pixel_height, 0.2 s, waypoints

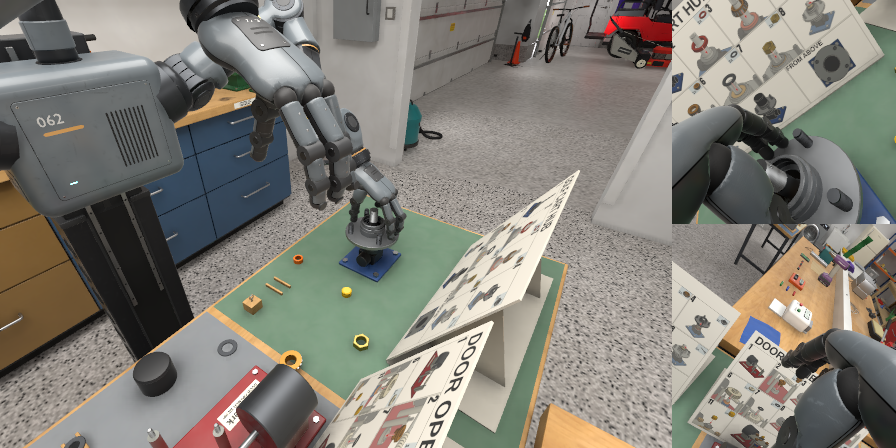R -40 150 319, 0 100 0, 78 0 -63, 96, tips 17 -13 122, 29 106 123, 6 107 125, -18 107 121. L 84 445 636, 0 100 0, -82 0 58, 86, tips 17 4 124, 28 -99 125, 6 -99 125, -13 -41 63. Camera 554, 0 57 82, 100 0 0

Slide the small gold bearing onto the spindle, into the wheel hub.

R296164404 L372223109500500500510t500508498i500495499m500492500r500501503
